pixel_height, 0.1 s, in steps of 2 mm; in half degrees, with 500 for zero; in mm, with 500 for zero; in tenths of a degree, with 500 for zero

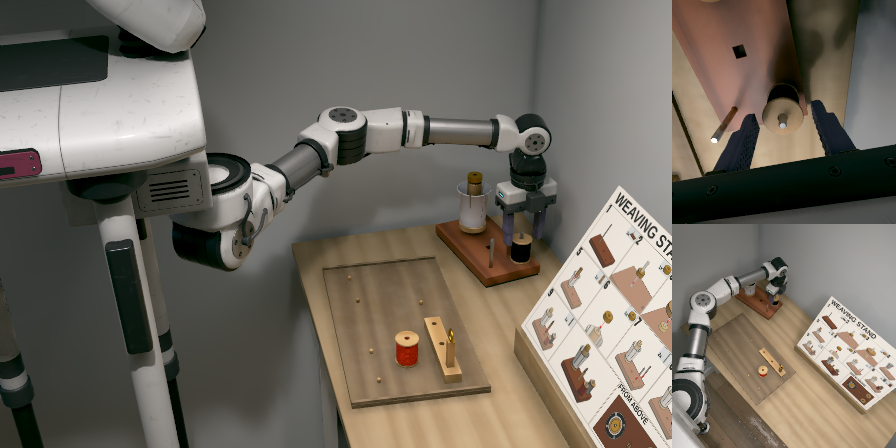R 342 933 1508, 0 100 0, 94 0 34, 56. Base. Camera 1857, -2 51 86, 100 4 0

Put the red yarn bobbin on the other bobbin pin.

R520220482
